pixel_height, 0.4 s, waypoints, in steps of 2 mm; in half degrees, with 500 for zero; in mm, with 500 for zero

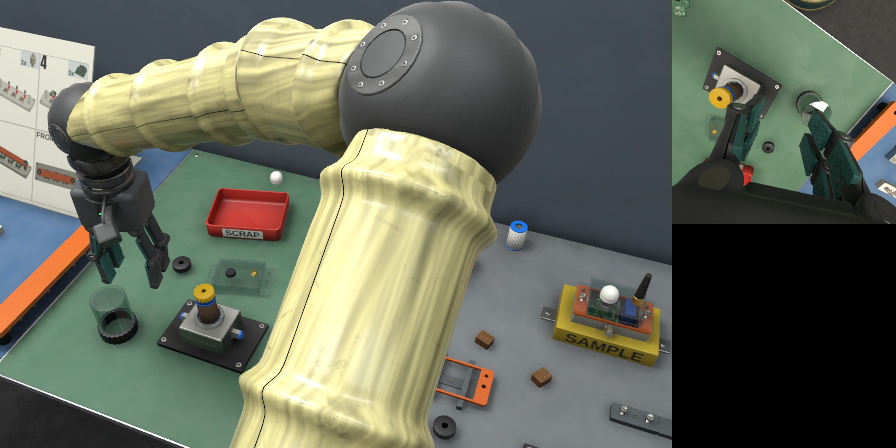R -279 644 612, -1 100 0, -99 -1 13, 54. Camera 1613, -1 68 73, 100 1 0

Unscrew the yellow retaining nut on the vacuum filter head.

R176267484499600500495
